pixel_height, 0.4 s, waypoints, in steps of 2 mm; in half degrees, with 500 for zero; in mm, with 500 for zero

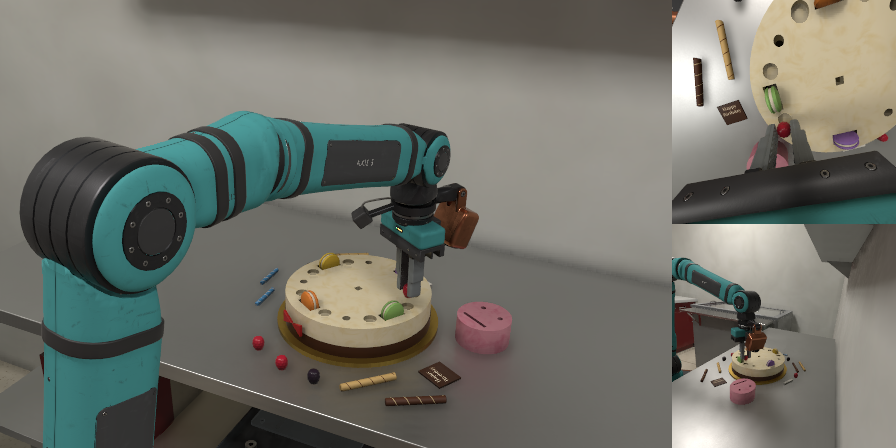R 124 586 1016, 0 100 0, -50 0 87, 19. Camera 1489, 0 43 91, 100 -1 0

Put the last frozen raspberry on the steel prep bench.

R446267446500500500493
